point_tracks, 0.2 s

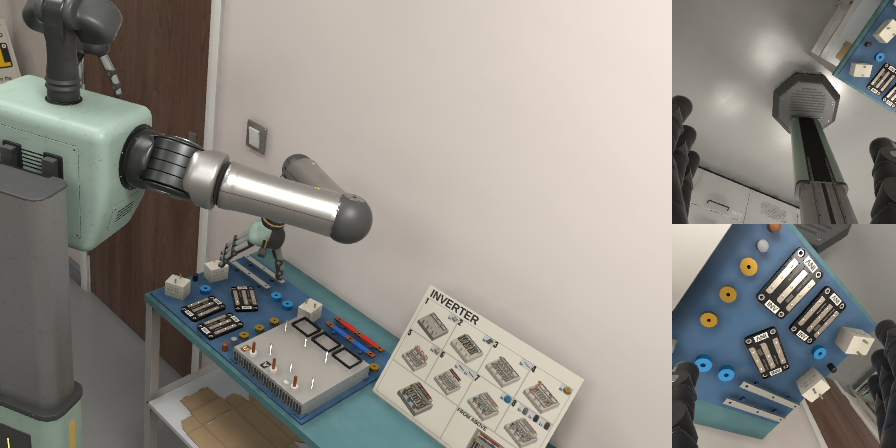R -212 105 1870, -40 73 55, -92 -33 -23, 126, tips 0 -75 145, 23 74 147, 0 74 147, -23 74 147. L -614 -350 1864, -14 86 49, 94 28 -22, 126, tips 0 76 145, 23 -74 147, 0 -74 147, -23 -74 147. Base. Camera 1239, 14 -86 -49
0: (267.4, 230.0, 1.804)
1: (278.0, 273.6, 1.886)
2: (223.4, 255.5, 1.853)
3: (0.000, -0.075, 0.145)
4: (0.023, 0.074, 0.147)
5: (0.000, 0.074, 0.147)
6: (-0.023, 0.074, 0.147)
10: (89.8, 36.7, 1.806)
11: (116.1, 90.5, 1.848)
12: (66.0, 76.9, 1.880)
13: (0.000, 0.076, 0.145)
14: (0.023, -0.074, 0.147)
15: (0.000, -0.074, 0.147)
16: (-0.023, -0.074, 0.147)
base: (0.000, 0.000, 0.000)

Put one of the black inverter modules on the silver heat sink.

0: (254.4, 235.1, 1.815)
1: (267.1, 276.7, 1.901)
2: (211.6, 265.8, 1.852)
10: (89.7, 36.7, 1.806)
11: (116.0, 90.6, 1.848)
12: (66.0, 77.0, 1.881)
